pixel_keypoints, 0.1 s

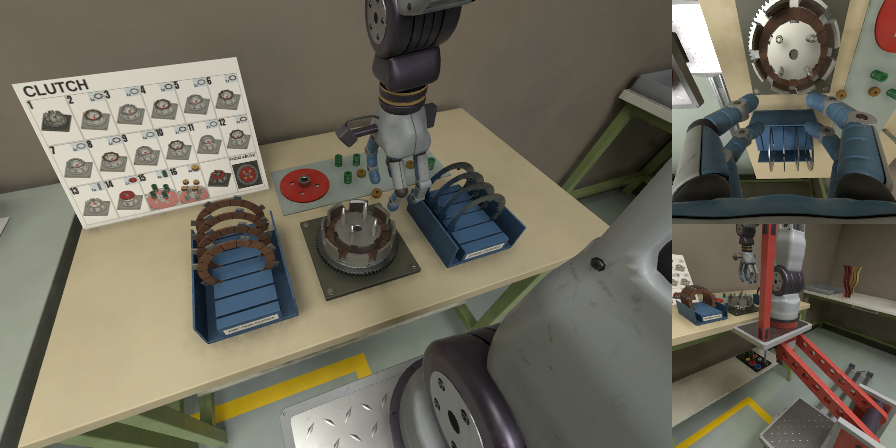R 98 -64 499, 8 63 77, -33 -72 62, 52, tips 19 -35 146, 18 33 147, -18 34 147, -18 -33 146. Base. Head -19 49. Camera 1373, 0 -65 -76

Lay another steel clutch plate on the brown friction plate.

R598343505597451517581422493t500511500i500488500m500488500r500512500 B500500500
